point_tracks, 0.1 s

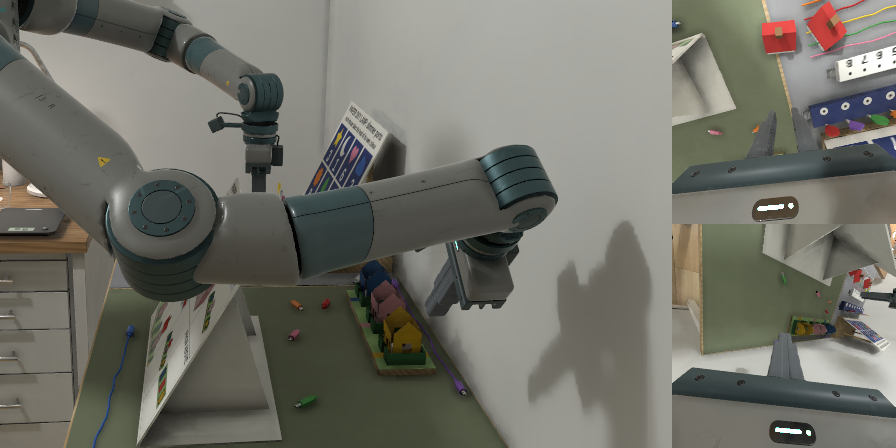R 127 102 1025, -19 53 83, -14 -85 51, 0. L -152 2 1602, -4 96 29, -5 -29 96, 28. Base. Camera 1412, 5 -95 -29
0: (467.2, 256.8, 0.925)
1: (438.1, 311.4, 1.019)
2: (434.9, 297.0, 1.030)
10: (258.4, 164.1, 1.567)
11: (258.0, 220.4, 1.625)
12: (257.0, 227.5, 1.579)
base: (0.000, 0.000, 0.000)

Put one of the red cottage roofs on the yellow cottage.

0: (467.3, 256.9, 0.925)
1: (438.2, 311.5, 1.019)
2: (434.9, 297.1, 1.030)
10: (233.7, 166.4, 1.571)
11: (233.8, 222.6, 1.628)
12: (231.7, 229.7, 1.582)
